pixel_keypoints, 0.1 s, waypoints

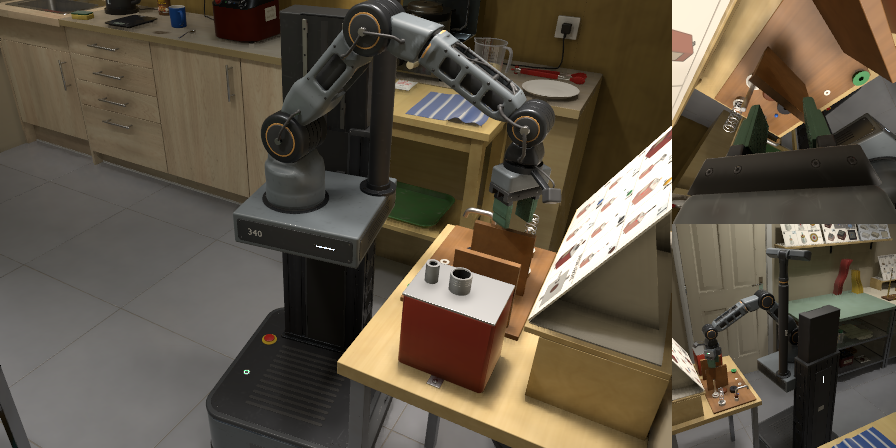R 341 -16 1140, -2 86 51, -90 21 -38, 45. Base. Camera 748, 1 -86 -51

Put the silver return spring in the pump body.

R704383583699453587687471572 B500500500
